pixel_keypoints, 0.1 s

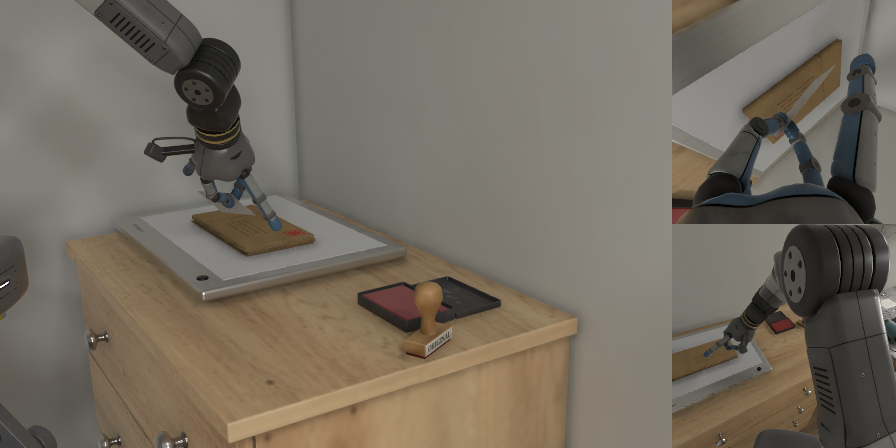R -149 -37 1152, 2 63 78, 62 -62 48, 0, tips 0 -4 124, 84 0 118, 0 6 123, -85 0 118. Camera 385, -3 -96 -28

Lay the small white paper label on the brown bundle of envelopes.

R406353543406450536417440536t500514491i498500501m500484490r499500500
